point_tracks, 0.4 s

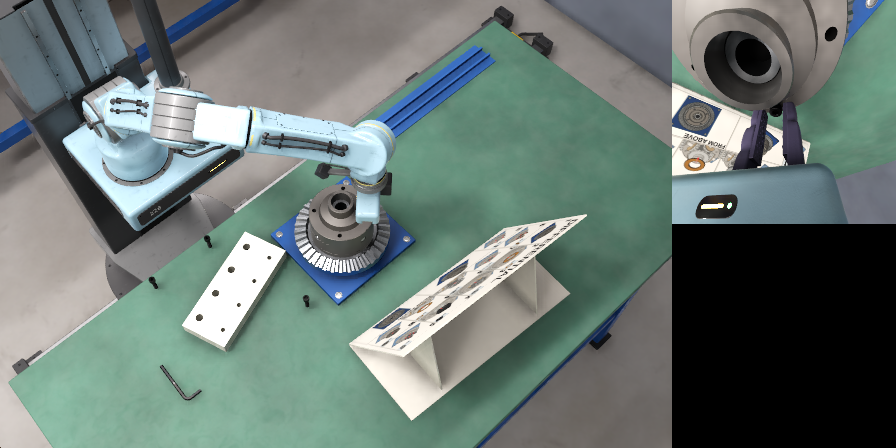R 66 -39 1533, 4 49 87, 7 -87 49, 19. Base. Camera 1453, -4 -49 -87
0: (368.1, 169.7, 1.429)
1: (367.9, 211.7, 1.523)
2: (368.8, 194.7, 1.543)
base: (0.000, 0.000, 0.000)

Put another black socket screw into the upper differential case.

0: (368.4, 161.6, 1.404)
1: (368.0, 206.2, 1.497)
2: (369.3, 186.3, 1.519)
